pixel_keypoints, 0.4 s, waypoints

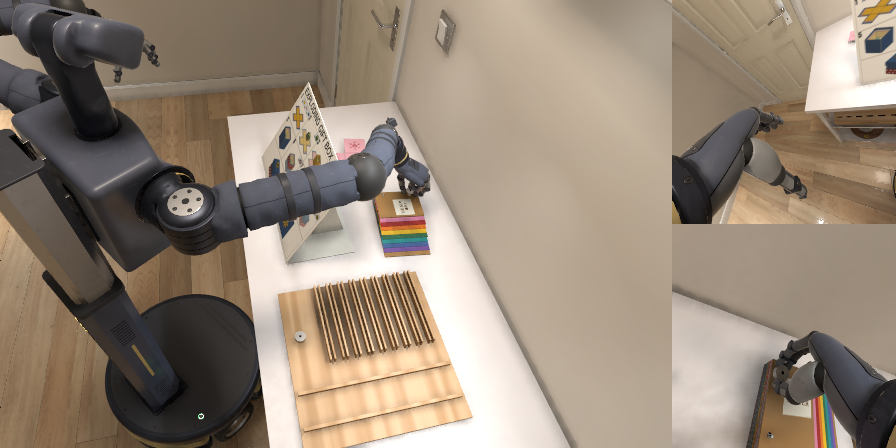R 218 -98 1313, -6 62 78, 99 13 -3, 18, tips 14 30 124, 24 63 124, 6 64 125, -10 43 56, -22 42 51. L -546 -423 1222, -6 63 78, -66 56 -50, 96, tips 15 12 123, 21 -106 124, 4 -106 125, -13 -107 122, -28 -104 102. Base. Camera 1002, 6 -63 -78

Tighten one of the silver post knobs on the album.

R581405501564448501581451501t500492500i500508501m500508500r500499501l500499502 L288206500 B500500500
